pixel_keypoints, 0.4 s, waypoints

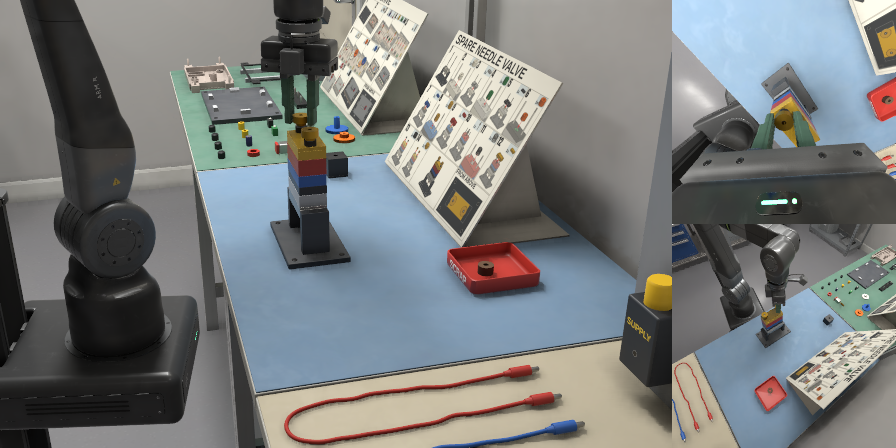R -56 -171 1327, 0 91 41, 96 12 -27, 26. Base. Camera 598, -1 -91 -41

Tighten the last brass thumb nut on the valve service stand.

R462225500445336501483340499 B500500500
